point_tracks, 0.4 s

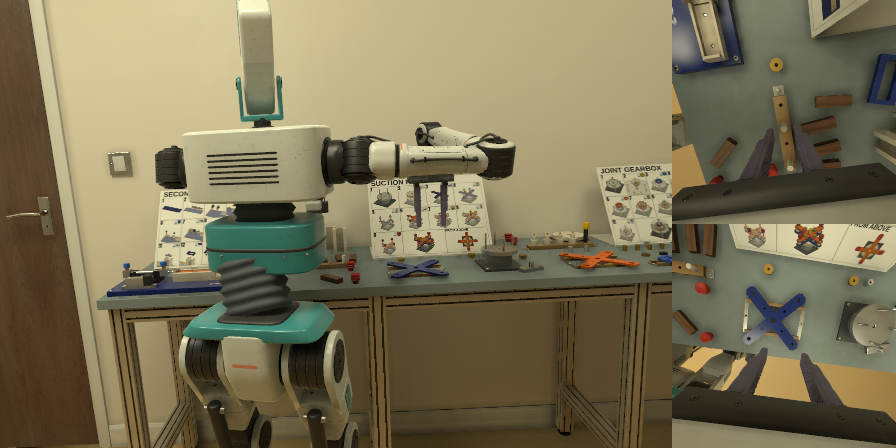R 281 -6 1420, 6 98 18, 100 -5 -2, 60. L -62 83 1599, 5 98 18, 1 -18 98, 36. Base. Camera 434, -5 -98 -18
0: (429.3, 180.4, 1.398)
1: (416.5, 221.7, 1.421)
2: (443.8, 220.3, 1.419)
10: (314.0, 212.4, 1.577)
11: (316.7, 246.1, 1.627)
12: (315.8, 250.0, 1.572)
base: (0.000, 0.000, 0.000)

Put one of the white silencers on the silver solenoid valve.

0: (429.3, 180.3, 1.398)
1: (416.5, 221.7, 1.421)
2: (443.8, 220.3, 1.419)
10: (314.1, 220.0, 1.582)
11: (316.8, 253.4, 1.632)
12: (315.9, 257.6, 1.577)
